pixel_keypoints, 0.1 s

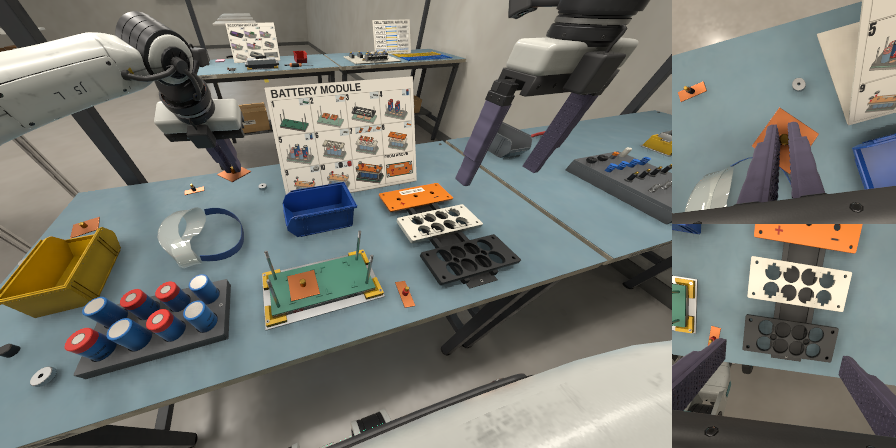R 271 -90 367, 0 70 71, 96 -20 20, 128. L -245 -137 529, -7 32 94, 99 -10 11, 11. Base. Camera 426, 0 -70 -71

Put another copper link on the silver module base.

R712293500 L385379459414431465405432470 B500500500
